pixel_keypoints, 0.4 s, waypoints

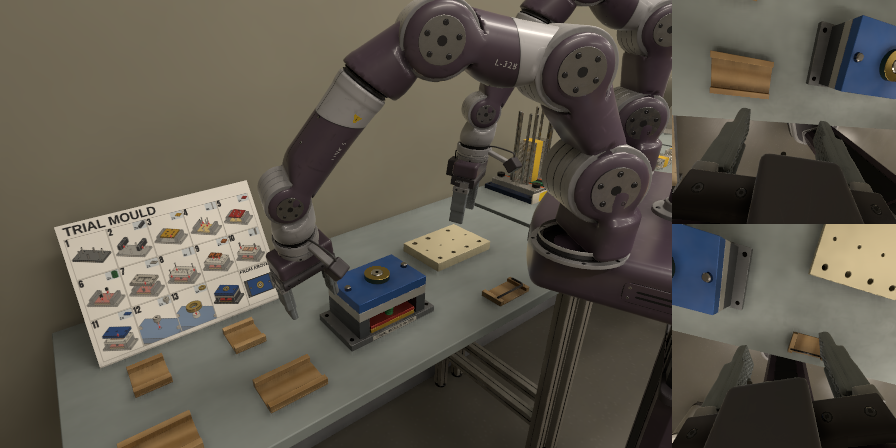R 283 -32 994, -3 88 48, 52 -40 76, 74. L -42 125 758, 13 74 66, 82 -46 35, 72. Base. Camera 644, -5 -90 -44

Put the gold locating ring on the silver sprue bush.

R636399500620487500633463500 L461535489496589490451630489 B500500500
